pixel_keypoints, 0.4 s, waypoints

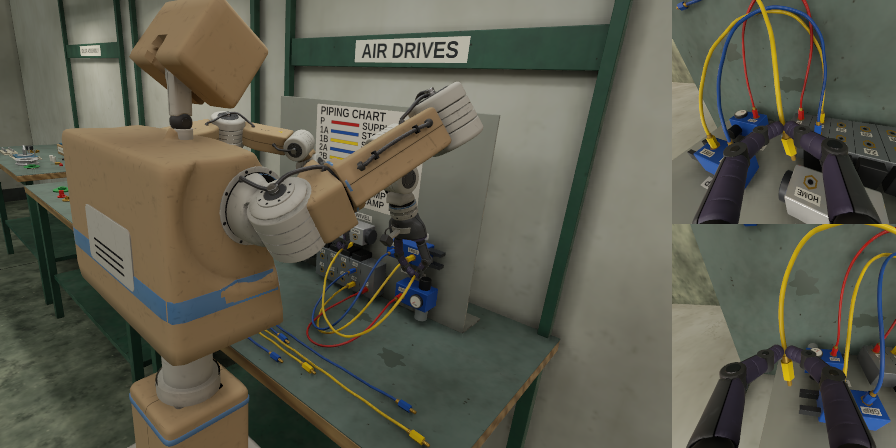R 183 110 975, 23 89 40, -69 -14 71, 1, tips 0 -8 147, 0 9 147. L 17 60 1208, 36 92 13, -65 15 75, 0, tips 0 8 147, 0 -8 147. Base. Camera 631, 6 -95 -31

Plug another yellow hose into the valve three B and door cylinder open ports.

R569501500580570503575568498t500529481i500460472 L490472500503530500507529500t500471481i500540472 B500499500
